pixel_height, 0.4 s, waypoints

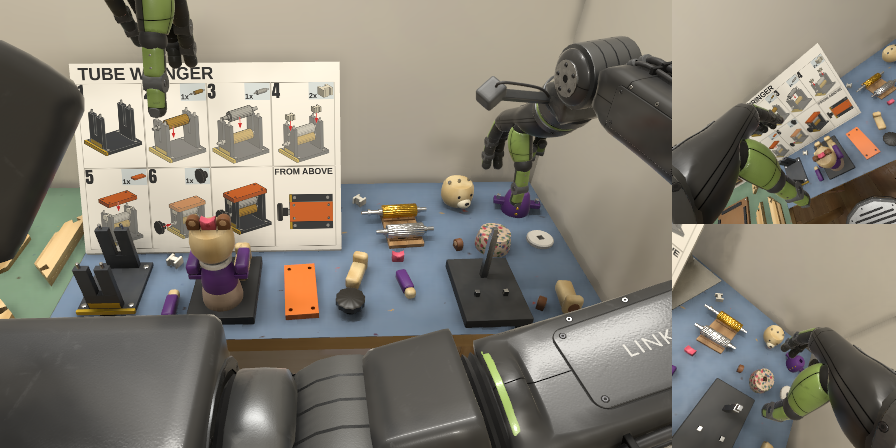R 243 387 592, 0 100 0, -9 0 100, 78, tips 15 2 125, 24 96 126, 6 94 125, -10 40 66, -21 39 60. L -158 185 459, 0 100 0, 4 0 -100, 96, tips 15 12 123, 21 -106 124, 4 -106 125, -13 -107 122, -28 -104 102. Camera 546, 0 62 78, 100 0 0

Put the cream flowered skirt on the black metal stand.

R502191115500471500489t500509501i500495500m500493500r500500498l500500498 L171076361
